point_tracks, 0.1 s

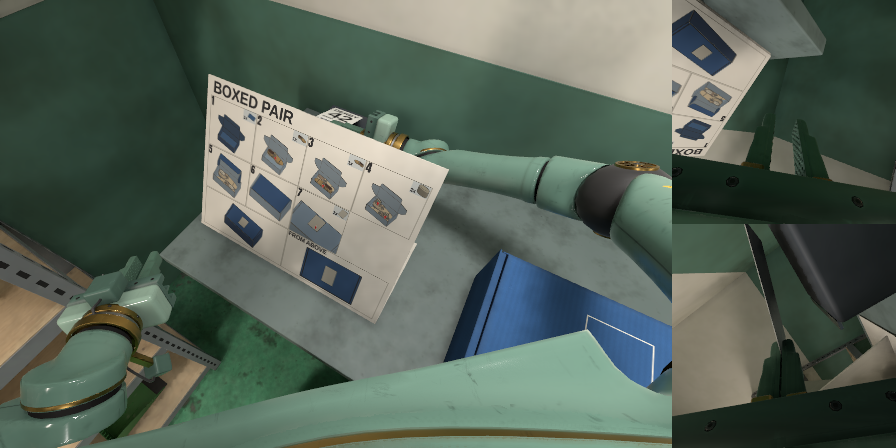R -1 -204 649, -86 -42 28, -17 76 62, 0. L -295 60 474, -21 -50 84, -96 25 -10, 20. Base. Head -12 57. Camera 564, 0 -54 -84
0: (386.3, 146.2, 0.615)
1: (335.3, 121.7, 0.643)
2: (333.7, 130.8, 0.655)
10: (112.8, 322.1, 0.373)
11: (130.0, 265.5, 0.472)
12: (156.8, 258.8, 0.476)
base: (0.000, 0.000, 0.000)
head: (-0.202, 1.000)

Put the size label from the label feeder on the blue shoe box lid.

0: (386.9, 144.0, 0.609)
1: (335.5, 119.4, 0.637)
2: (333.9, 128.6, 0.649)
10: (112.6, 322.3, 0.373)
11: (129.9, 265.6, 0.472)
12: (156.7, 258.8, 0.476)
head: (-0.205, 0.998)
